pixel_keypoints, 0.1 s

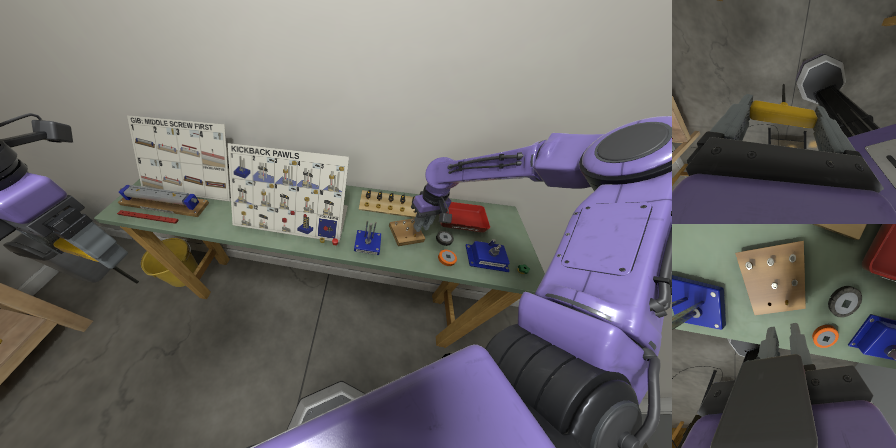R 281 6 758, 0 66 75, 97 -18 16, 20. L -360 35 333, 0 64 76, 97 20 -16, 83. Base. Camera 688, 0 -65 -76

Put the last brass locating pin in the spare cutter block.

R592466561575505555586502554 L157439499277546502226525497 B500500500
